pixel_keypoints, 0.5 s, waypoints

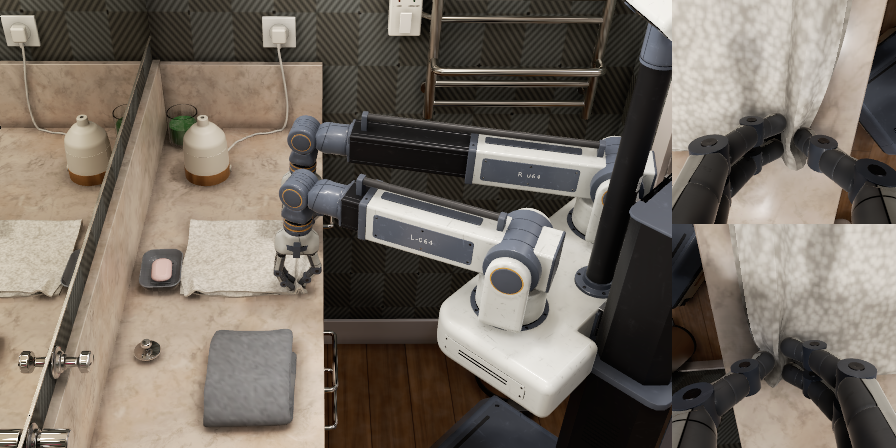R -84 -3 2039, -7 77 63, -100 -4 -5, 4, tips 0 -16 146, 12 5 148, -12 5 148. L -88 122 1885, -7 78 63, 100 4 6, 5, tips 0 16 146, 12 -6 147, -12 -7 147. Camera 1308, 1 -78 -63

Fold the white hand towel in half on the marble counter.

R460404482464468482457467483t500534480i500473484m500475484 L455485478461552479452551480t500467481i500527485m500525486
